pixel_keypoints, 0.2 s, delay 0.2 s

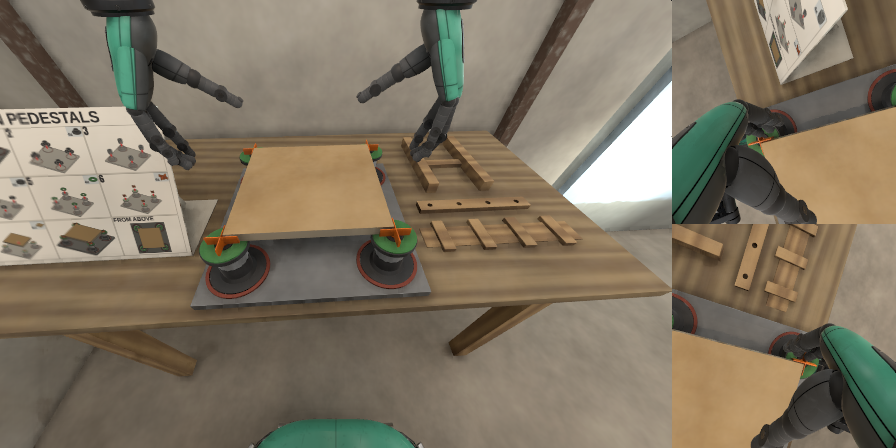R 89 -159 351, -57 43 70, 78 55 29, 96, tips 15 -12 123, 21 102 125, 4 106 125, -13 107 121, -28 104 102. L -195 -148 346, 54 39 74, 76 -61 -23, 96, tips 15 12 123, 21 -105 124, 4 -106 126, -13 -107 122, -28 -104 102. Base. Head 0 32. Camera 400, 0 -68 -73

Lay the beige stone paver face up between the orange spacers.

R664188304538282363596372363t500501500i500504499m500500500r500500500l500499500 L215194272378288346325384344t500500500i500499500m500500500l500500500 B501500500
